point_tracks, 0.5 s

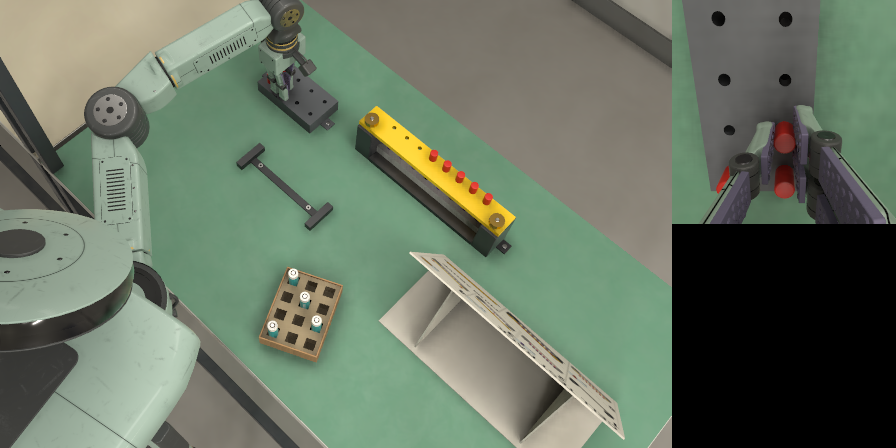R -111 -295 1594, -3 43 90, -69 64 -34, 13. Base. Camera 1367, 3 -43 -90
0: (281.3, 48.5, 1.486)
1: (288.5, 80.3, 1.599)
2: (277.4, 89.3, 1.588)
base: (0.000, 0.000, 0.000)

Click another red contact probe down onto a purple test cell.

0: (295.8, 30.2, 1.406)
1: (300.0, 66.9, 1.517)
2: (293.1, 72.5, 1.511)
